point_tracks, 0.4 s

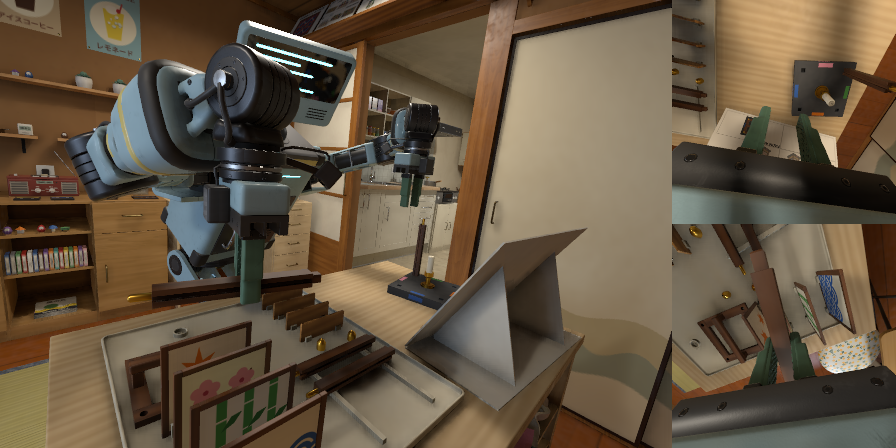R -100 71 345, -9 98 19, 49 21 -84, 17. L 192 -57 797, -9 98 20, 75 -7 66, 33. Base. Camera 360, 9 -98 -19
0: (250.4, 179.4, 0.322)
1: (242.3, 280.3, 0.361)
2: (250.6, 292.9, 0.329)
10: (415.0, 154.1, 0.773)
11: (414.6, 200.9, 0.814)
12: (402.5, 201.3, 0.779)
base: (0.000, 0.000, 0.000)

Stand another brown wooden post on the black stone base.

0: (250.5, 179.0, 0.323)
1: (244.2, 282.4, 0.354)
2: (248.6, 289.2, 0.337)
10: (414.8, 153.8, 0.774)
11: (414.4, 200.6, 0.815)
12: (402.4, 201.0, 0.779)
base: (-0.018, -0.043, -0.137)
